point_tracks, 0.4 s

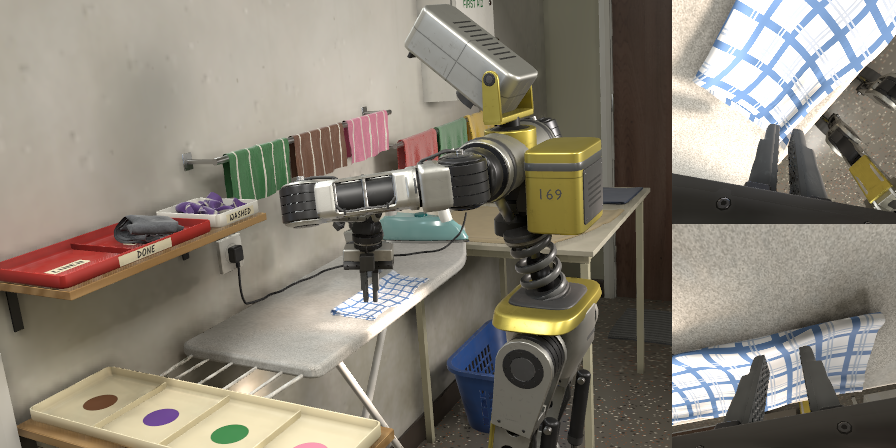R 98 118 1954, 27 95 12, 53 -25 81, 30. L 80 166 1755, 6 95 29, 99 -2 -15, 11. Base. Camera 1513, -10 -97 -24
0: (360.6, 224.5, 1.940)
1: (368.4, 272.2, 1.934)
2: (378.0, 266.3, 1.974)
10: (367.1, 245.7, 1.720)
11: (376.4, 295.0, 1.753)
12: (363.2, 295.1, 1.757)
base: (0.000, 0.000, 0.000)

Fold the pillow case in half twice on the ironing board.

0: (359.0, 225.6, 1.937)
1: (366.8, 273.3, 1.931)
2: (376.5, 267.4, 1.972)
10: (372.5, 243.3, 1.730)
11: (380.6, 291.5, 1.769)
12: (365.9, 292.6, 1.765)
